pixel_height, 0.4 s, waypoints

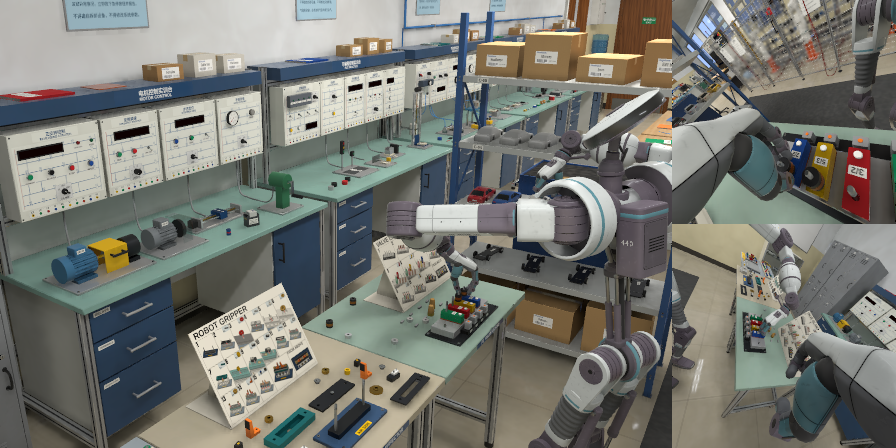R 881 785 2517, 0 100 0, -93 0 -36, 22, tips 24 29 133, 25 88 135, 9 54 92. L 500 1075 2238, 0 100 0, -98 0 -18, 17, tips 21 -39 153, 34 -77 154, 8 -76 154. Base. Camera 1169, 0 34 94, 100 0 0

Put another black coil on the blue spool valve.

R546197384500500500501t500500500i500500500m500499500 L462290089500500500485t501485495i498509497m500508497 B500500500
